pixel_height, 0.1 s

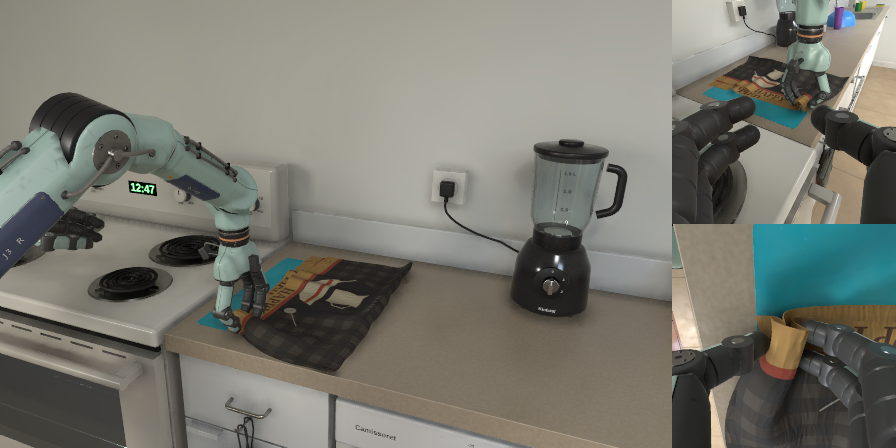R -189 546 992, 3 100 6, 44 -7 90, 26, tips 0 -25 174, 15 23 176, -15 24 176. L -491 367 997, 95 27 16, 16 0 -99, 50, tips 0 37 176, 15 -36 178, -15 -35 178. Camera 569, 0 32 95, 100 -1 0

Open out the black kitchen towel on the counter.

R243318020502500499490t500507499i500496500m500496500 L086235201500500500501t500500500i500500500m500500500
